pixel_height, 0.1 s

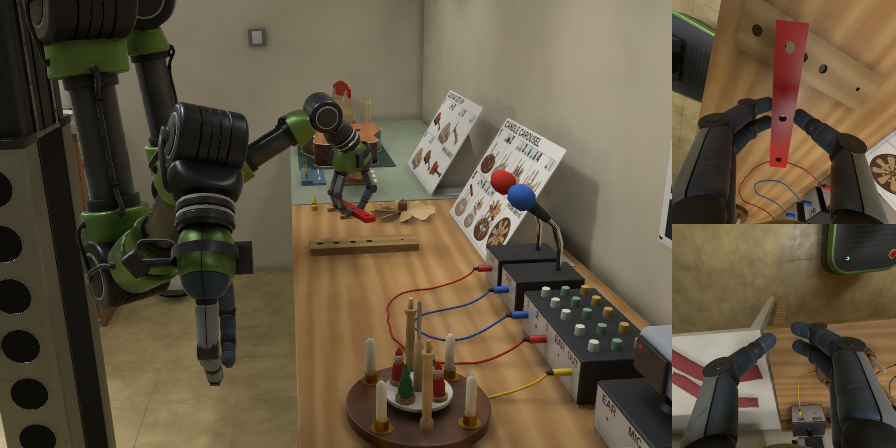R -135 363 642, 0 100 0, -7 0 100, 16, tips 0 -17 146, 12 16 146, -12 16 147. L 30 452 1487, 0 100 0, 89 0 45, 19, tips 0 17 145, 12 -19 146, -12 -19 146. Base. Camera 576, -1 31 95, 100 2 0

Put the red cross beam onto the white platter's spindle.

R215360213500500500499t500500500i500501501m500500500 L352183180500500500485t500491497i500508497m500508497 B500500500
